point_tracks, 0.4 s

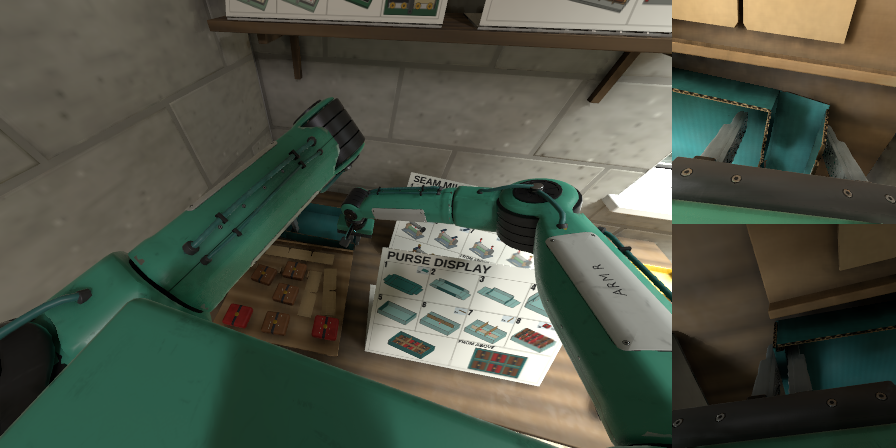R 66 60 796, 4 55 83, -97 -17 16, 9. L -189 12 843, 13 59 79, -97 -10 23, 76. Base. Head 17 49. Camera 1528, 0 -66 -75
0: (354.8, 221.0, 0.696)
1: (357.6, 240.5, 0.794)
2: (349.7, 239.1, 0.799)
10: (273.8, 205.3, 0.748)
11: (273.3, 224.9, 0.854)
12: (296.6, 227.6, 0.832)
base: (0.000, 0.000, 0.000)
head: (0.299, 0.848)

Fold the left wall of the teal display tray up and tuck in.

0: (354.4, 221.4, 0.698)
1: (355.8, 240.6, 0.797)
2: (350.2, 239.6, 0.800)
10: (273.0, 203.9, 0.743)
11: (274.7, 224.6, 0.850)
12: (297.5, 226.1, 0.823)
head: (0.301, 0.848)
